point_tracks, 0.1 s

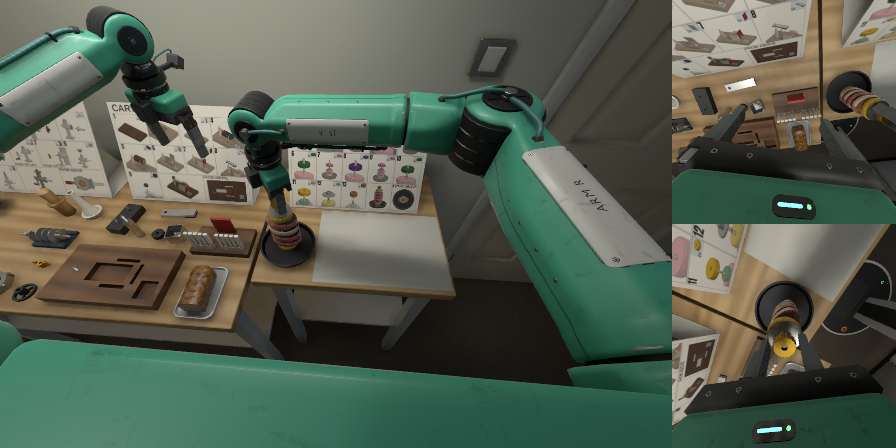R -140 -52 590, -1 62 79, 54 66 -52, 42. L -357 -183 574, 0 62 78, 91 32 -25, 110. Base. Head 5 52. Camera 622, 0 -62 -79
0: (265.3, 160.2, 0.495)
1: (270.9, 193.6, 0.606)
2: (281.8, 209.6, 0.574)
10: (151.5, 90.6, 0.480)
11: (203.3, 151.2, 0.558)
12: (160.8, 137.8, 0.591)
base: (0.000, 0.000, 0.000)
head: (0.079, 0.901)

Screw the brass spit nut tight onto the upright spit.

0: (265.1, 160.0, 0.495)
1: (266.4, 196.2, 0.600)
2: (286.2, 206.5, 0.579)
10: (151.5, 90.5, 0.480)
11: (203.4, 151.2, 0.558)
12: (160.9, 137.8, 0.591)
